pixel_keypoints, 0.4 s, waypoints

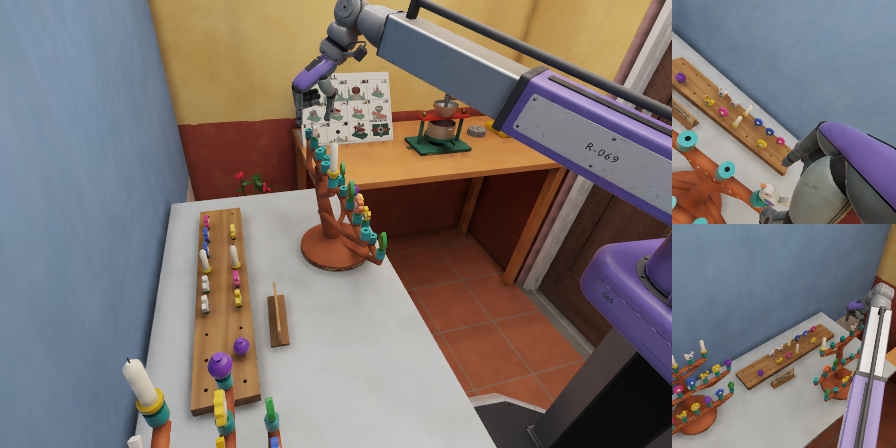R -52 -249 842, 7 76 65, -97 21 -15, 28, tips 15 16 122, 15 83 123, 7 35 83, -8 30 75, -18 30 66. Base. Camera 1468, 4 -80 -60

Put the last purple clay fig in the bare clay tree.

R452327385469406400443411394t500500500i499497500m499501503r499501503l500501504 B500500500
